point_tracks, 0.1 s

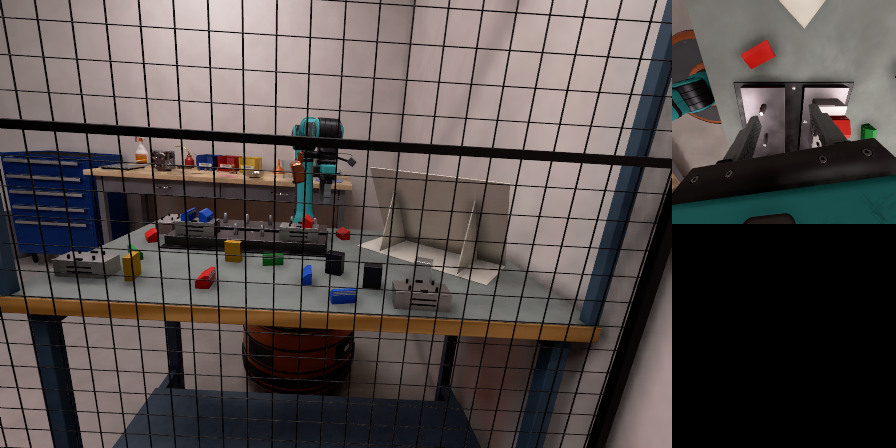R -39 -81 1102, -7 97 25, 23 25 -94, 68. Base. Camera 346, 6 -97 -25
0: (325.4, 163.2, 1.073)
1: (320.9, 196.7, 1.144)
2: (326.0, 201.5, 1.061)
base: (0.000, 0.000, 0.000)

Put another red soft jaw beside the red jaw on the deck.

0: (337.5, 166.8, 1.114)
1: (331.3, 198.8, 1.185)
2: (339.9, 203.8, 1.105)
